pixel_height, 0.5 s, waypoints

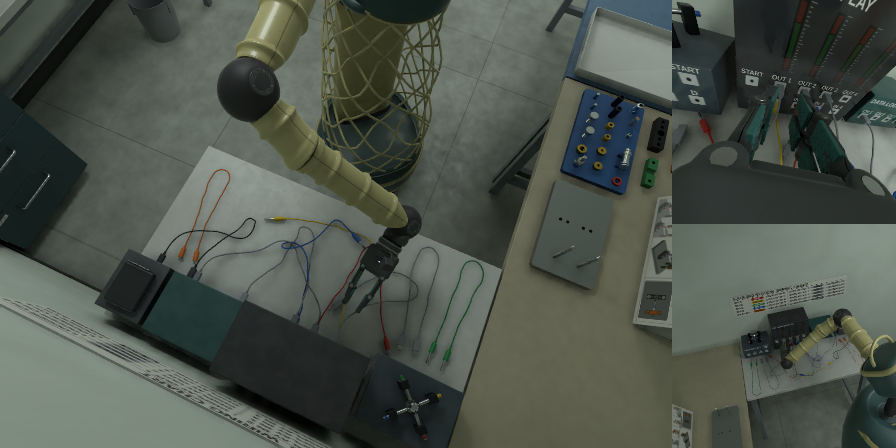R 69 1041 155, -52 34 -79, -83 1 55, 27. Base. Camera 1175, 2 95 32, 100 -2 0

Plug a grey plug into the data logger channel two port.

R358296118501520500474 B500500500
